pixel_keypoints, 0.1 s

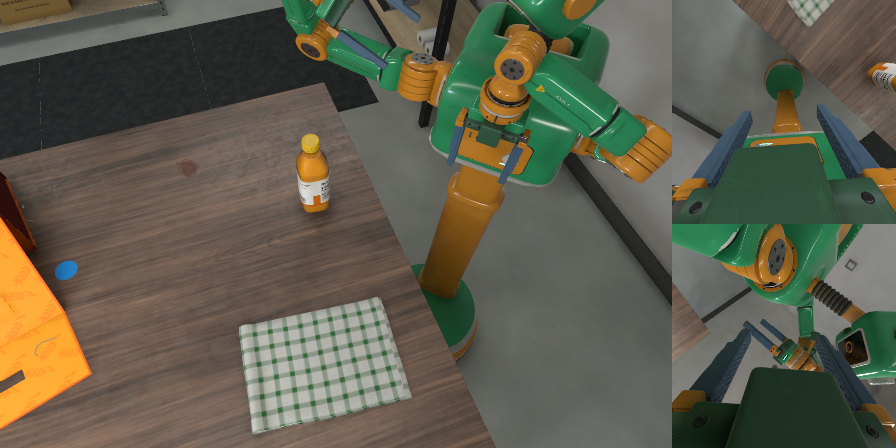R 102 -310 813, 83 55 14, 53 -66 -54, 80. L 242 -97 825, 1 52 85, -90 -37 24, 80. Camera 1043, 0 -52 -85

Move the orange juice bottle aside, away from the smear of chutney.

R489192511519302502560236526 L659338500
